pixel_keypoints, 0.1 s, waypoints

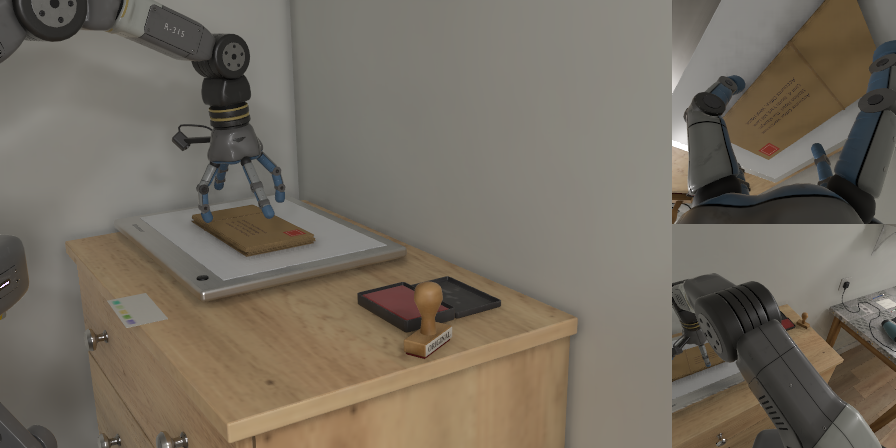R -142 -29 1249, 11 94 33, 86 -26 44, 106, tips 0 -59 123, 96 0 108, 0 60 124, -93 0 112. Camera 385, -3 -96 -28

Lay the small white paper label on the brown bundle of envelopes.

R369354458363487475425441465t500506500i500500500m500487500r496500497
